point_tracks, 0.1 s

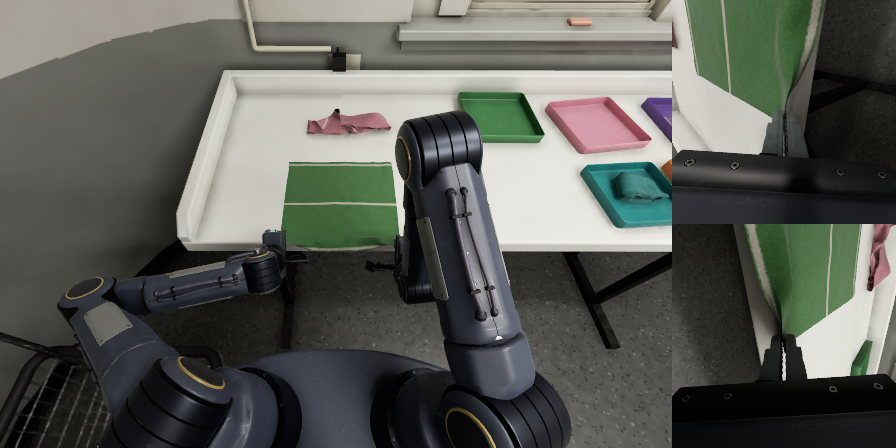R 167 55 846, 0 -31 95, 0 -95 -31, 4. L -144 54 849, 1 -19 98, -1 98 19, 2. Base. Head 0 56. Camera 749, 0 -56 -83
0: (407.0, 262.8, 0.732)
1: (397.2, 247.5, 0.850)
2: (397.8, 239.3, 0.843)
10: (271.9, 256.1, 0.731)
11: (281.2, 247.1, 0.851)
12: (281.0, 239.0, 0.847)
base: (0.000, 0.000, 0.000)
head: (0.001, 0.979)

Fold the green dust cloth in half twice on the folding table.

0: (407.0, 262.7, 0.732)
1: (397.2, 247.4, 0.850)
2: (397.8, 239.4, 0.842)
10: (271.9, 256.1, 0.731)
11: (281.2, 246.6, 0.851)
12: (281.1, 239.4, 0.847)
head: (0.000, 0.979)
